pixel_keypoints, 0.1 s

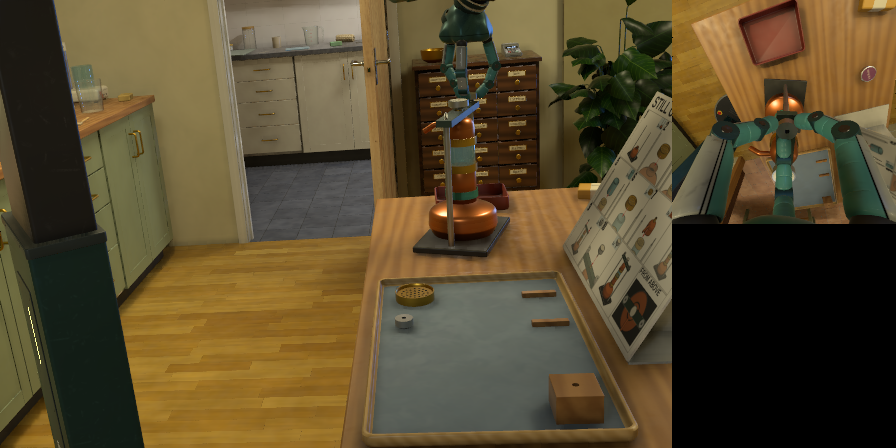R 247 -248 1442, 8 95 31, 63 19 -75, 23, tips 0 -17 151, 20 11 152, -18 10 153. Base. Camera 484, -9 -95 -30

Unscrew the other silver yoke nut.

R629205501621300502641303499t500497500i503502500m499500499 B500500500
